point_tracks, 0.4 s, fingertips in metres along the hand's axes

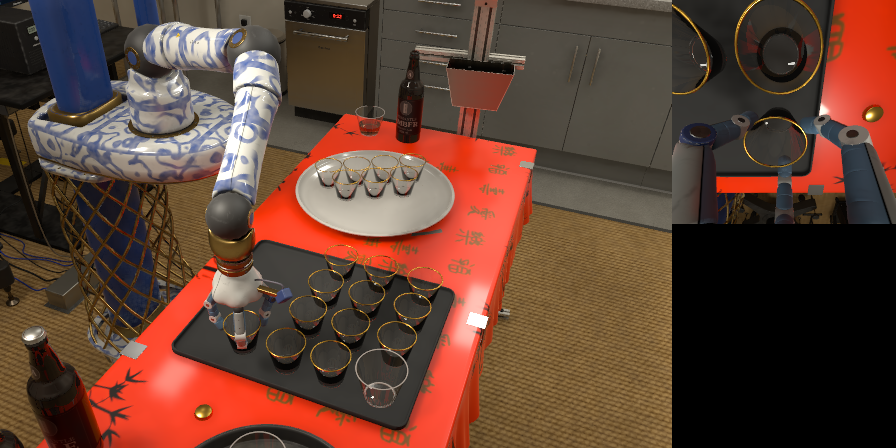R -169 191 1105, -1 81 59, -80 35 -50, 58, tips 0 -41 146, 24 15 145, -36 22 146. Base. Camera 865, 1 -81 -58
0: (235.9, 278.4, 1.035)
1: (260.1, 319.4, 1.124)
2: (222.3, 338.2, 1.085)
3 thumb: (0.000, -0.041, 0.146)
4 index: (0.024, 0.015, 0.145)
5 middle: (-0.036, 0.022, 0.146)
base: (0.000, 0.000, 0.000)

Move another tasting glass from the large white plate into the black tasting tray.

0: (236.4, 280.9, 1.039)
1: (257.2, 323.6, 1.124)
2: (226.6, 338.9, 1.093)
3 thumb: (0.000, -0.031, 0.145)
4 index: (0.017, 0.011, 0.143)
5 middle: (-0.025, 0.012, 0.143)
